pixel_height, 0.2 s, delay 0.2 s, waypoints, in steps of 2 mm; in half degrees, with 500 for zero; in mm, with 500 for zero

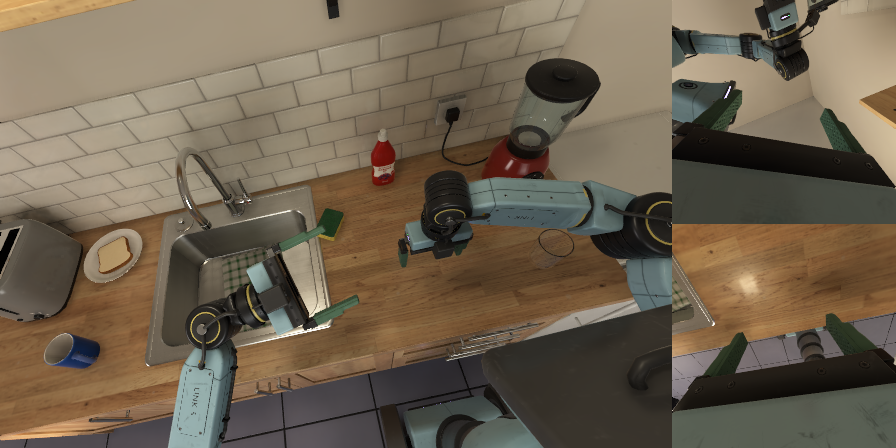R 125 635 296, 0 100 0, 98 0 18, 110. L -60 445 197, 93 -14 35, -37 -52 77, 110. Camera 1773, -11 85 52, 99 13 0

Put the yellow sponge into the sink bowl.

R429254568500500500500 L283206669444487412500
